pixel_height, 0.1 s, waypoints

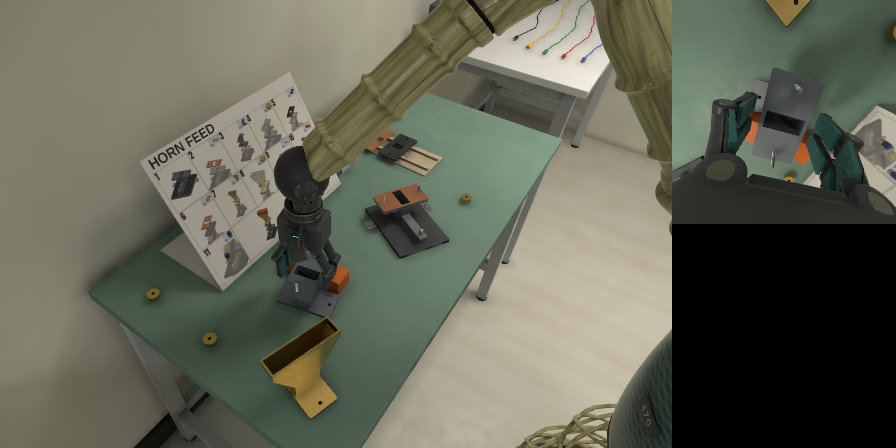R -46 690 571, 0 100 0, -93 0 36, 76. Base. Camera 781, 1 70 71, 100 -1 0

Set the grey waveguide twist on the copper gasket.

R306270091500500500471 B501500500
